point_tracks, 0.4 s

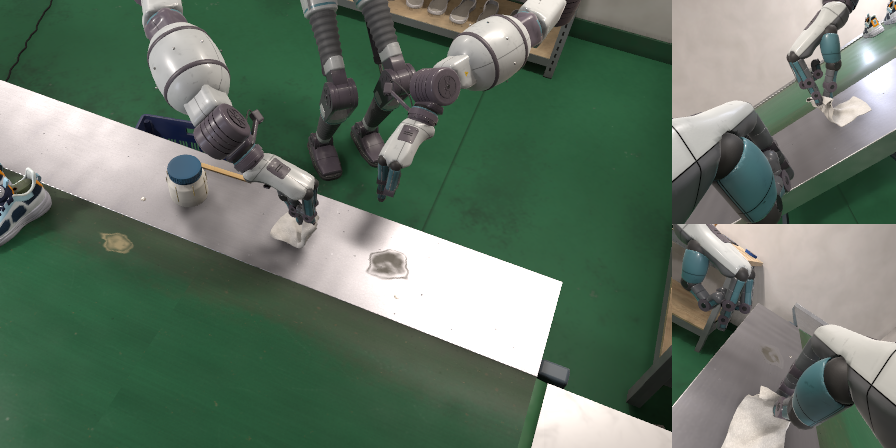R -63 -12 1417, 21 69 69, 85 22 -48, 0, tips 21 47 154, 25 66 156, 9 55 79. L 106 -66 1483, -19 82 54, 36 -45 81, 0, tips 30 -55 100, 26 -61 154, 8 -54 93. Camera 1997, 4 -60 -80
0: (289.7, 174.3, 1.334)
1: (300.6, 216.1, 1.421)
2: (308.5, 218.2, 1.412)
3: (0.021, 0.047, 0.154)
4: (0.025, 0.066, 0.156)
5: (0.009, 0.055, 0.079)
10: (397.3, 144.0, 1.418)
11: (385.3, 190.8, 1.491)
12: (382.5, 194.6, 1.475)
13: (0.030, -0.055, 0.100)
14: (0.026, -0.061, 0.154)
15: (0.008, -0.054, 0.093)

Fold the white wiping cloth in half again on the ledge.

0: (285.0, 173.6, 1.349)
1: (296.9, 215.4, 1.436)
2: (304.7, 217.3, 1.426)
3: (0.023, 0.061, 0.149)
4: (0.027, 0.051, 0.151)
10: (397.4, 144.1, 1.418)
11: (385.4, 190.9, 1.491)
12: (382.6, 194.7, 1.475)
14: (0.026, -0.059, 0.154)
15: (0.009, -0.054, 0.093)
